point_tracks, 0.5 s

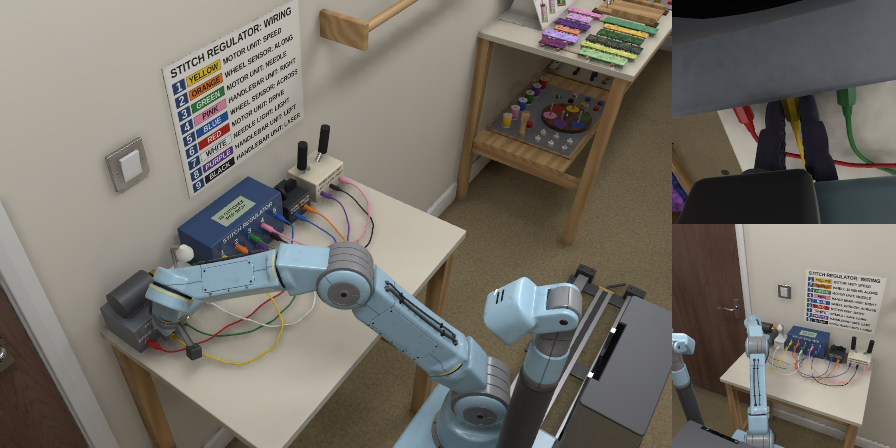R -356 232 1319, -27 56 78, 59 -54 59, 12. Base. Camera 1939, -1 -74 -67
0: (169.8, 306.9, 1.225)
1: (160.8, 337.9, 1.310)
2: (172.1, 328.2, 1.328)
base: (0.000, 0.000, 0.000)

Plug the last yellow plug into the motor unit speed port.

0: (167.2, 305.1, 1.229)
1: (160.3, 334.1, 1.317)
2: (167.4, 328.0, 1.329)
